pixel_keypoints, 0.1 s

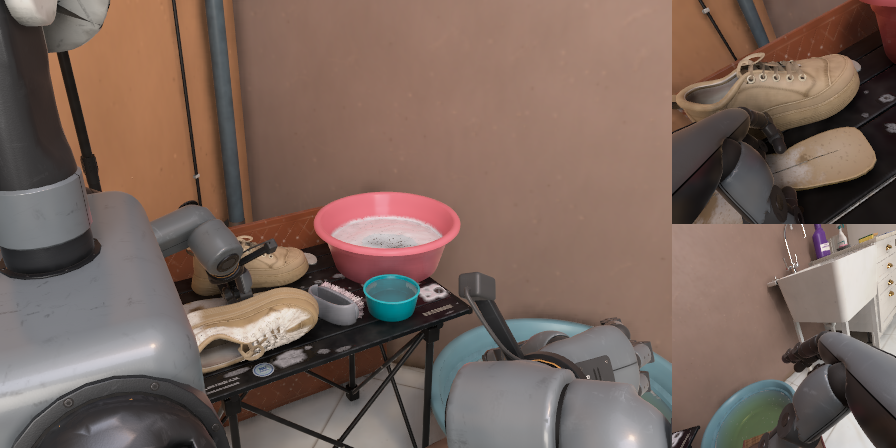R 211 120 588, -1 13 99, 99 -15 3, 96, tips 17 -13 122, 29 106 123, 6 107 125, -18 107 121. L -175 160 1226, 27 84 47, 37 36 -86, 23, tips 17 -19 107, 26 -73 109, 6 -44 71, -13 -40 63. Camera 1124, -3 -91 -42

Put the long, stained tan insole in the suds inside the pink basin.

R773700499 L390540495416618498411605494t500498500i500503499m500500497r500500499
